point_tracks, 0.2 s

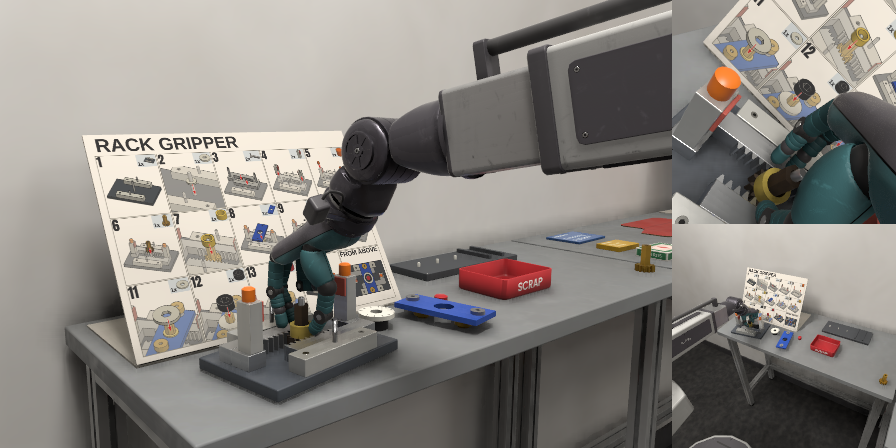R -41 113 734, 1 99 16, -74 -10 66, 32, tips 15 24 121, 23 72 122, 6 70 121, -9 31 77, -18 32 68. Camera 280, -1 -99 -16
0: (298.2, 218.5, 0.714)
1: (315.7, 323.8, 0.717)
2: (284.9, 314.7, 0.751)
3: (0.015, 0.024, 0.121)
4: (0.023, 0.072, 0.122)
5: (0.006, 0.070, 0.121)
6: (-0.009, 0.031, 0.077)
7: (-0.018, 0.032, 0.068)

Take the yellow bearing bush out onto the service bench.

0: (298.1, 218.7, 0.714)
1: (316.9, 324.4, 0.715)
2: (283.6, 314.6, 0.752)
3: (0.015, 0.019, 0.122)
4: (0.024, 0.071, 0.123)
5: (0.006, 0.071, 0.123)
6: (-0.009, 0.031, 0.078)
7: (-0.018, 0.032, 0.070)
